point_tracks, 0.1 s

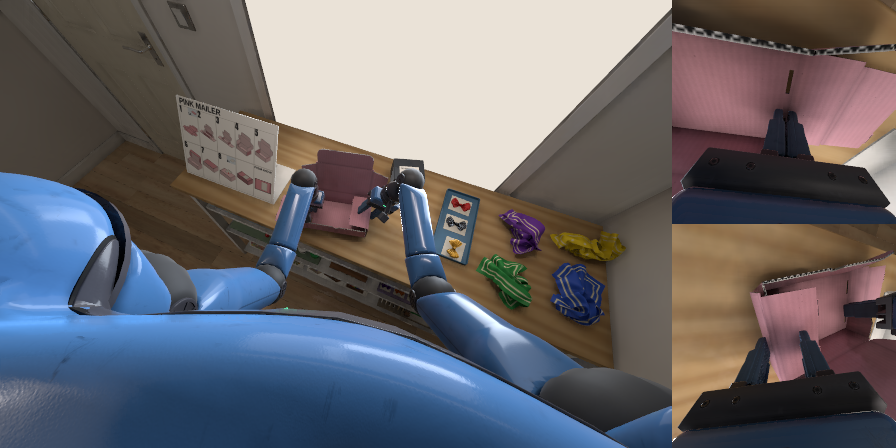R 111 -42 876, -44 34 83, -88 -35 -32, 43. L -87 -62 946, 4 30 95, -98 -19 10, 7. Camera 824, 0 -47 -88
0: (386.7, 196.7, 0.777)
1: (373.3, 214.4, 0.886)
2: (358.5, 208.0, 0.866)
10: (308.2, 194.3, 0.832)
11: (309.2, 206.3, 0.948)
12: (315.9, 207.6, 0.945)

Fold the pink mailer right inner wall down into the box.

0: (384.5, 196.5, 0.780)
1: (373.1, 214.6, 0.890)
2: (358.0, 208.6, 0.872)
10: (308.3, 195.6, 0.838)
11: (309.4, 207.5, 0.954)
12: (316.0, 208.7, 0.951)
